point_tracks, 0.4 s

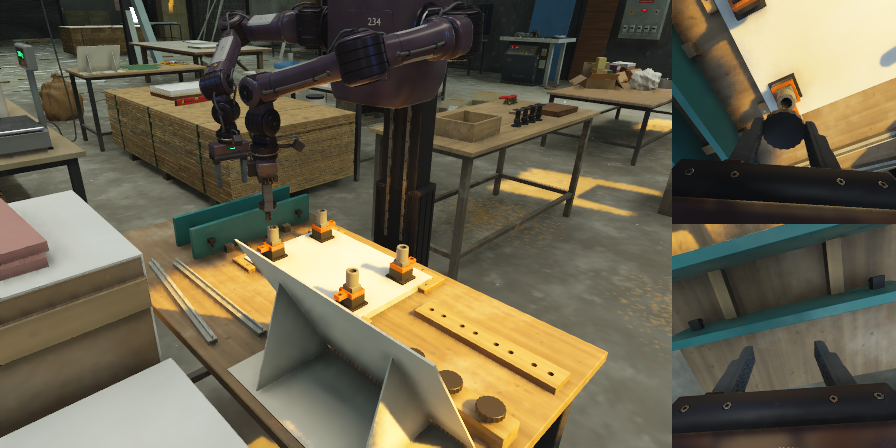R -315 -131 1419, -1 91 41, -83 22 -52, 68. L -176 -55 1200, -1 91 41, 24 40 -88, 46. Base. Camera 625, 1 -91 -42
0: (227.8, 140.9, 1.369)
1: (244.5, 177.3, 1.441)
2: (217.3, 182.4, 1.396)
10: (263.9, 156.4, 1.150)
11: (268.0, 206.5, 1.171)
12: (265.2, 197.2, 1.229)
base: (0.000, 0.000, 0.000)

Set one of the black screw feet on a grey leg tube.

0: (228.1, 140.9, 1.367)
1: (244.8, 177.3, 1.440)
2: (217.6, 182.4, 1.394)
10: (264.4, 156.7, 1.148)
11: (268.2, 206.1, 1.173)
12: (265.7, 198.1, 1.223)
